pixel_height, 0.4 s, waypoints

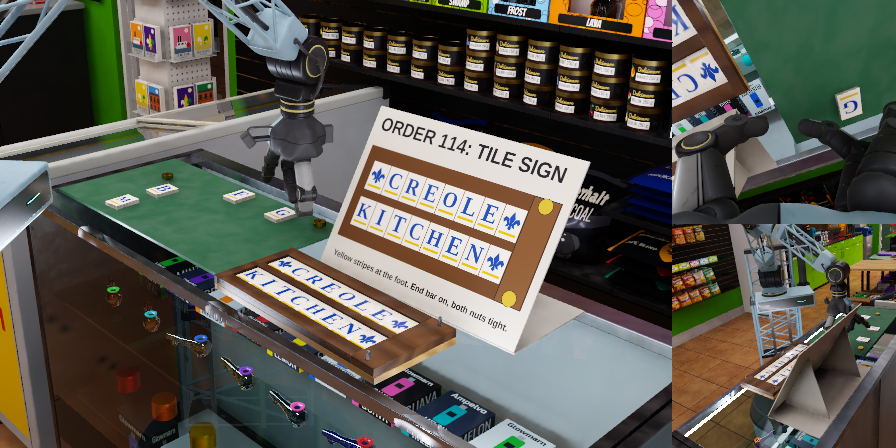R -68 598 1502, -2 100 3, -28 -3 96, 36, tips 0 -31 158, 30 125 157, 0 28 160, -30 124 157. Camera 678, 0 39 92, 100 -1 0

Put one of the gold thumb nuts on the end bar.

R318207050500508500499t500501500i500500500m500500500
